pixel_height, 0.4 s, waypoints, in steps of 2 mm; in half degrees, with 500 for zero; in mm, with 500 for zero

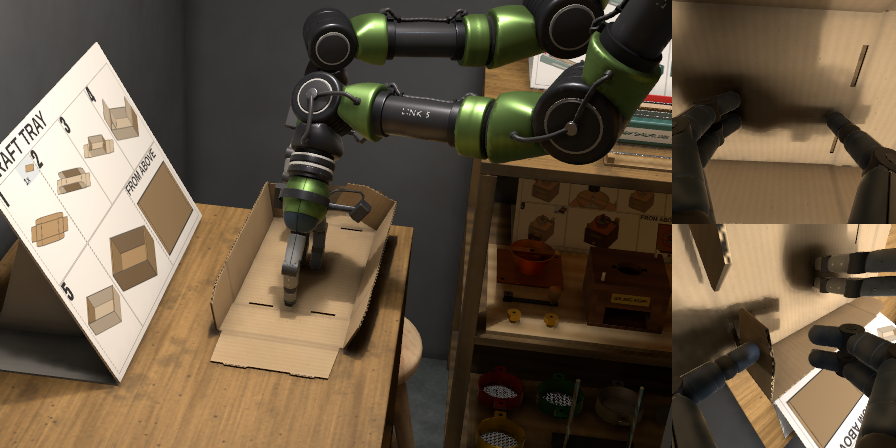R -14 765 1455, -20 77 -61, -14 -64 -76, 40, tips 0 -29 130, 12 28 131, -12 28 131. L -6 803 1300, -4 100 2, -22 1 -98, 79, tips 0 49 145, 12 -47 146, -12 -47 147. Camera 1642, 3 48 87, 100 -6 0

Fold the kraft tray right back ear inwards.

R268221431499500500499t500500499i500500500m500500500 L301281415499500500498t500499501i500501502m500500500
